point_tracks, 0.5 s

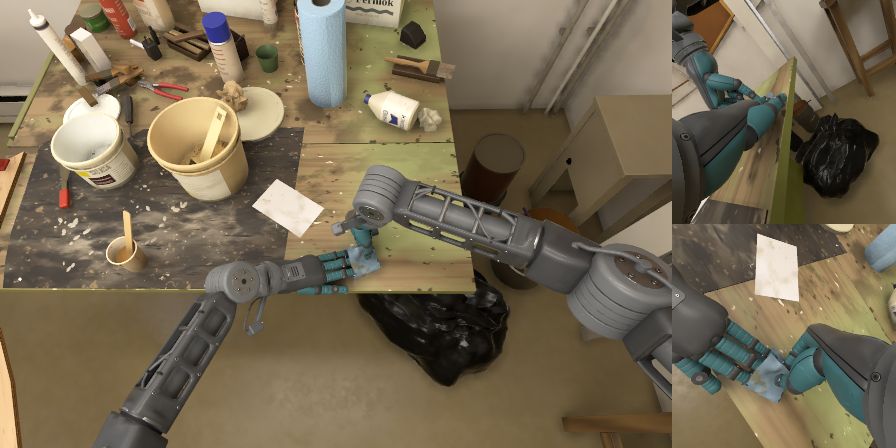R 62 58 832, 21 79 58, -33 -50 80, 0, tips 16 39 124, 17 52 125, 6 45 63, -10 43 56. L -40 131 857, 19 28 94, -92 39 7, 30, tips 56 -103 75, 27 -143 97, 4 -154 102, -17 -143 100. Base. Camera 1587, -4 -46 -89
0: (354.7, 204.1, 0.762)
1: (366.7, 253.6, 0.824)
2: (363.0, 248.2, 0.840)
3: (0.016, 0.039, 0.124)
4: (0.017, 0.052, 0.125)
5: (0.006, 0.045, 0.063)
6: (-0.010, 0.043, 0.056)
10: (301.3, 274.6, 0.744)
11: (305.7, 288.0, 0.859)
12: (326.9, 279.3, 0.855)
13: (0.056, -0.103, 0.075)
14: (0.027, -0.143, 0.097)
15: (0.004, -0.154, 0.102)
16: (-0.017, -0.143, 0.100)
base: (0.000, 0.000, 0.000)

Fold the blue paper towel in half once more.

0: (355.2, 206.4, 0.766)
1: (367.1, 255.4, 0.828)
2: (363.4, 250.0, 0.844)
3: (0.018, 0.057, 0.117)
4: (0.020, 0.035, 0.117)
5: (0.006, 0.045, 0.062)
6: (-0.010, 0.042, 0.056)
10: (303.8, 278.9, 0.757)
11: (306.5, 292.8, 0.869)
12: (321.5, 287.1, 0.869)
13: (0.056, -0.104, 0.075)
14: (0.027, -0.132, 0.108)
15: (0.005, -0.126, 0.124)
16: (-0.018, -0.145, 0.097)
